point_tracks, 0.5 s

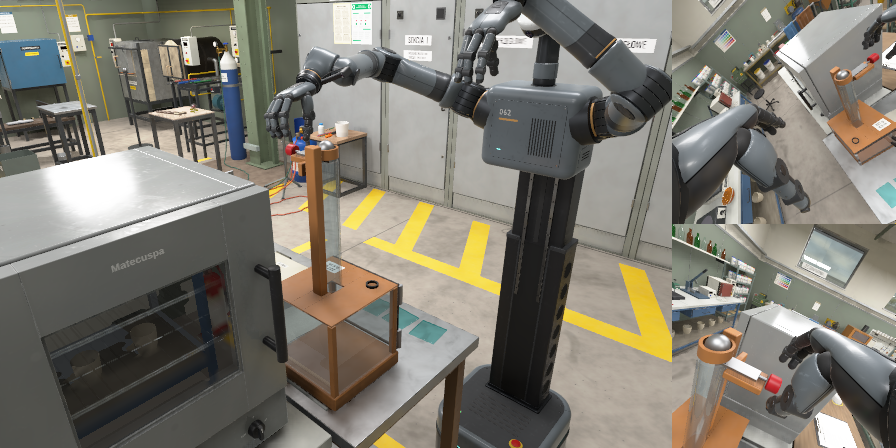R -96 -211 1132, -1 100 -1, -67 -1 -74, 55, tips 17 11 123, 27 82 124, 6 82 124, -16 82 121. L 288 -303 972, 3 91 41, 70 -31 64, 96, tips 17 13 122, 29 -106 124, 6 -107 125, -18 -107 121. Camera 1725, -3 -91 -41
0: (294.2, 81.2, 1.133)
1: (305.4, 134.8, 1.159)
2: (281.7, 130.1, 1.104)
3: (0.017, 0.011, 0.123)
4: (0.027, 0.082, 0.124)
5: (0.006, 0.082, 0.124)
6: (-0.016, 0.082, 0.121)
10: (484.2, 6.4, 0.923)
11: (493.0, 68.8, 1.009)
12: (463.2, 75.3, 0.935)
13: (0.017, 0.013, 0.122)
14: (0.029, -0.106, 0.124)
15: (0.006, -0.107, 0.125)
16: (-0.018, -0.107, 0.121)

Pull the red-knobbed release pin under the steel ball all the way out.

0: (292.9, 89.7, 1.131)
1: (302.6, 142.9, 1.154)
2: (282.0, 139.2, 1.106)
3: (0.017, 0.016, 0.123)
4: (0.027, 0.078, 0.124)
5: (0.006, 0.079, 0.124)
6: (-0.015, 0.077, 0.121)
10: (484.0, 6.5, 0.923)
11: (492.8, 68.9, 1.009)
12: (463.0, 75.5, 0.935)
